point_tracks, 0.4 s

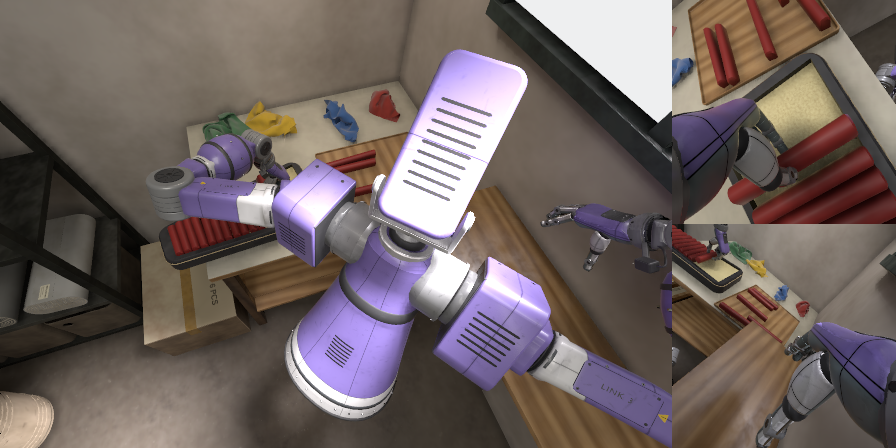R 498 41 713, -1 51 86, -43 -78 46, 96, tips 15 -12 123, 21 106 124, 4 106 125, -13 107 122. L -216 -99 1108, -42 64 65, -78 12 -62, 11, tips 15 -29 124, 15 -65 125, 7 -45 63, -10 -43 56. Base. Camera 1006, 0 -51 -86
0: (605.9, 212.1, 0.609)
1: (587.4, 264.6, 0.686)
2: (546.8, 221.2, 0.739)
3: (0.015, -0.012, 0.123)
4: (0.021, 0.106, 0.124)
5: (0.004, 0.106, 0.125)
6: (-0.013, 0.107, 0.122)
10: (281.5, 166.5, 1.030)
11: (266.2, 193.7, 1.098)
12: (274.4, 193.1, 1.117)
13: (0.015, -0.029, 0.124)
14: (0.015, -0.065, 0.125)
15: (0.007, -0.045, 0.063)
16: (-0.010, -0.043, 0.056)
base: (0.000, 0.000, 0.000)

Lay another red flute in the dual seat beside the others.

0: (606.0, 212.1, 0.609)
1: (587.4, 264.6, 0.686)
2: (546.9, 221.2, 0.739)
10: (281.6, 167.1, 1.033)
11: (267.8, 194.1, 1.104)
12: (273.1, 193.7, 1.116)
13: (0.016, -0.037, 0.122)
14: (0.016, -0.057, 0.123)
16: (-0.010, -0.042, 0.056)
